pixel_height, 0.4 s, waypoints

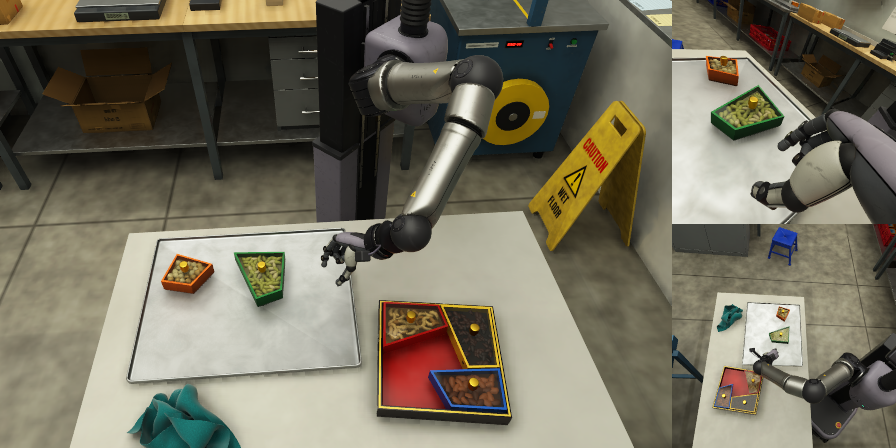R -9 786 630, -42 87 -26, -54 -1 84, 26, tips 13 13 104, 13 66 105, 5 36 63, -9 34 55. Base. Camera 894, 0 72 69, 100 0 0

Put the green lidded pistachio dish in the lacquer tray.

R266253091499549500499t500500500m500500500r500500500 B500500500
